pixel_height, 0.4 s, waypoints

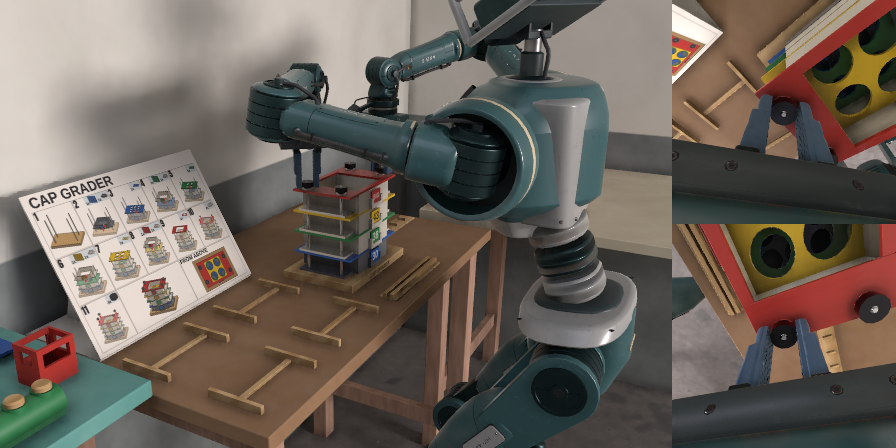R 100 370 1482, 0 100 0, -81 -1 59, 25. L -61 370 1362, 0 100 0, 99 0 17, 25. Base. Camera 584, 0 32 95, 100 0 0

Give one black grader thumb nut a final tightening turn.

R381164217500500500515 L307179217500501500515 B500500500
